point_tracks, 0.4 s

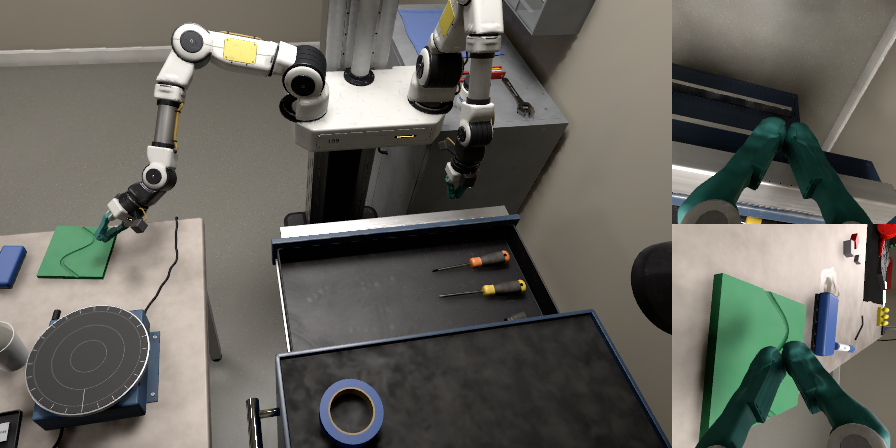R -550 27 1154, -71 70 5, -35 -29 -89, 0. L 309 -80 1271, -7 67 74, 98 -10 18, 0. Camera 1050, 8 -62 -78
0: (137.1, 198.5, 1.149)
1: (105.3, 235.6, 1.163)
2: (98.7, 233.3, 1.146)
10: (466.1, 156.4, 1.183)
11: (457.5, 191.8, 1.273)
12: (450.3, 192.5, 1.269)

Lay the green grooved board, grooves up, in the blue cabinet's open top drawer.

0: (131.6, 200.5, 1.159)
1: (99.7, 236.6, 1.175)
2: (93.0, 234.2, 1.157)
10: (466.2, 156.4, 1.183)
11: (457.6, 191.8, 1.273)
12: (450.4, 192.5, 1.270)
